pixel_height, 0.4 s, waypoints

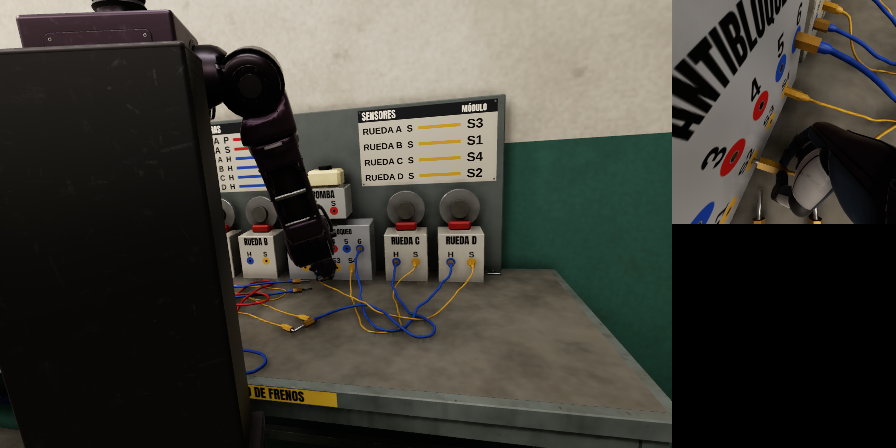R -81 397 1059, -42 73 54, 77 60 -22, 0, tips 13 29 91, 16 46 92, 6 38 53, -8 36 47, -18 35 43. Base. Camera 423, -2 22 97, 100 7 0

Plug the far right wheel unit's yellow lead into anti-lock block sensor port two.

R317275027500500500500t503514492i502487491r500500501l500500500 B500500500
